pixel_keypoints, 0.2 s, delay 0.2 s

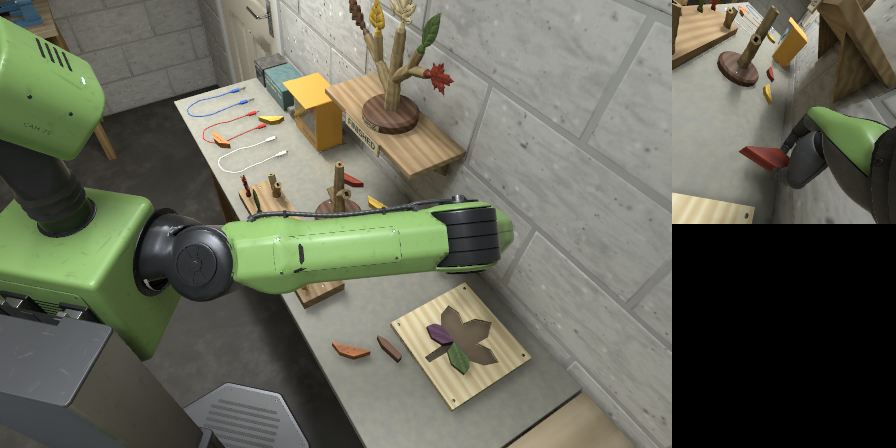R 282 55 1055, 16 60 79, -26 -74 62, 13, tips 15 26 124, 16 65 125, 7 45 63, -10 43 56. Base. Camera 986, 0 -64 -77

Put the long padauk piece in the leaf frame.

R618508493615557498611547490t501511497i502489497m500500500r500500500
